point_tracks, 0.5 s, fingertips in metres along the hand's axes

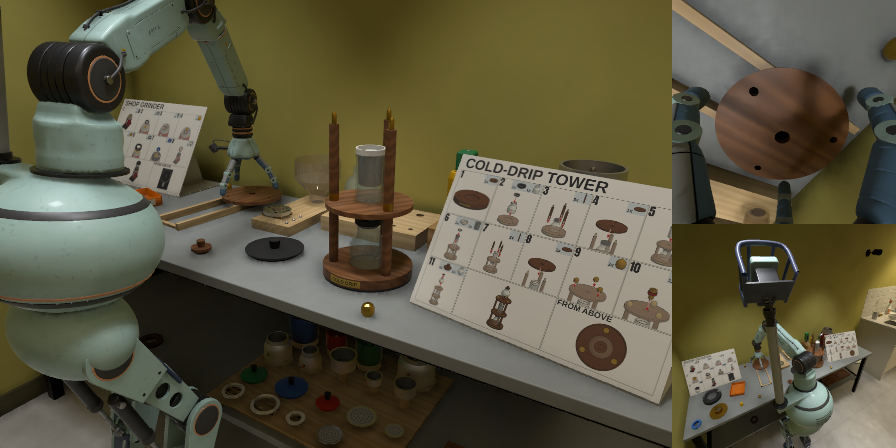R -273 -114 1569, -1 94 34, 55 -28 78, 142, tips 0 -92 141, 79 45 141, -79 46 141. Base. Camera 473, 0 -94 -34
0: (242.3, 145.6, 1.528)
1: (225.1, 191.3, 1.505)
2: (262.3, 179.3, 1.632)
3 thumb: (0.000, -0.092, 0.141)
4 index: (0.079, 0.045, 0.141)
5 middle: (-0.079, 0.046, 0.141)
base: (0.000, 0.000, 0.000)

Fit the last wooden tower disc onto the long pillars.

0: (241.3, 143.8, 1.531)
1: (229.2, 190.2, 1.501)
2: (256.3, 176.8, 1.644)
3 thumb: (0.000, -0.087, 0.144)
4 index: (0.076, 0.044, 0.144)
5 middle: (-0.075, 0.043, 0.144)
